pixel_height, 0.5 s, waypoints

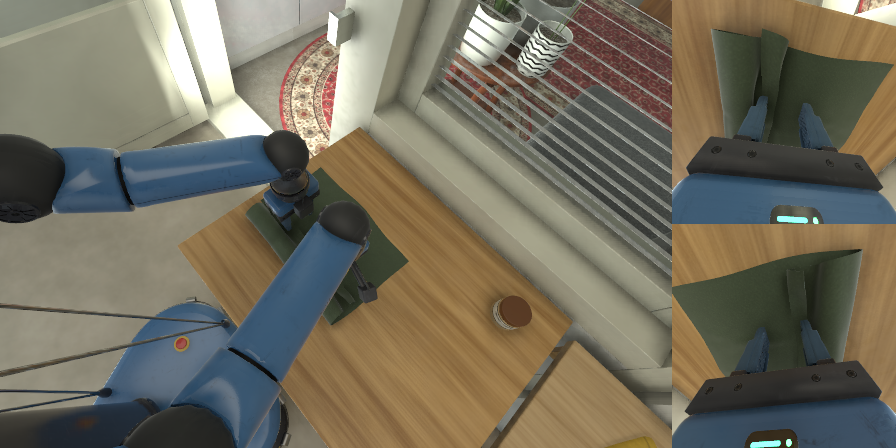R 68 657 219, 7 100 6, -76 9 -64, 46. L -23 651 332, 7 100 5, 76 -8 65, 46. Base. Camera 679, 9 90 43, 100 -9 0

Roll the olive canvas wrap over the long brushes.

R337267021500500501500 L296213043500500500513 B500500500
